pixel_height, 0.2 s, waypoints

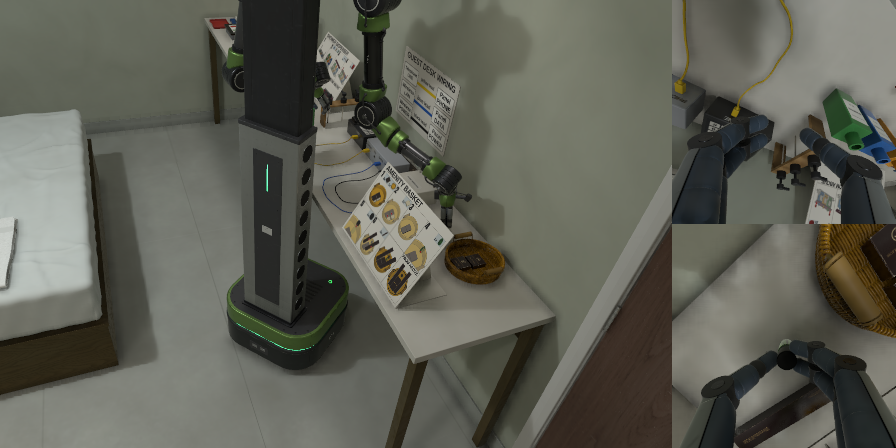R 507 1153 1517, 18 98 -6, -21 -2 -98, 12, tips 0 -14 146, 12 14 146, -12 16 146. L 16 1035 2128, 30 91 30, -77 4 64, 34, tips 0 26 145, 12 -25 146, -12 -25 147. Base. Camera 1208, 5 62 78, 100 -8 0

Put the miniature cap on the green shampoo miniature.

R446221054500500500499i500500500 L319107173500500500501t500501500i500500500m500500500 B500500500
